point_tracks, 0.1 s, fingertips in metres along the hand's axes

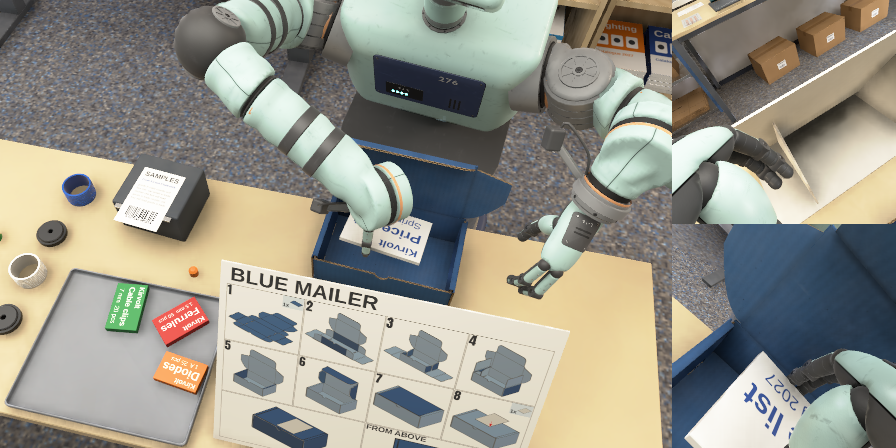R 62 5 992, -6 64 77, 32 -71 62, 81, tips 12 -11 102, 17 88 104, 3 87 105. L 233 43 790, -32 23 92, 25 -91 32, 47, tips 13 -9 104, 17 -69 106, 3 -69 105. Base. Camera 1717, 2 -54 -84
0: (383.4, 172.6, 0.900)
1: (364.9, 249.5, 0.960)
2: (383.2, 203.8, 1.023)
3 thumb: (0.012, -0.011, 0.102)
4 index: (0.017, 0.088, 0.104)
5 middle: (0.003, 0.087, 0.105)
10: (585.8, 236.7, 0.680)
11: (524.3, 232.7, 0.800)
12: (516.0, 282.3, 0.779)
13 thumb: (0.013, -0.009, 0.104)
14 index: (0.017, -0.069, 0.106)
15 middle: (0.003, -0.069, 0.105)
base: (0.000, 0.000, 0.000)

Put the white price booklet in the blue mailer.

0: (385.2, 177.7, 0.909)
1: (369.4, 251.5, 0.973)
2: (383.8, 209.4, 1.030)
3 thumb: (0.011, -0.006, 0.103)
4 index: (0.018, 0.082, 0.106)
5 middle: (0.003, 0.080, 0.106)
10: (585.6, 236.8, 0.680)
11: (524.2, 232.7, 0.800)
12: (515.8, 282.5, 0.779)
13 thumb: (0.012, -0.009, 0.104)
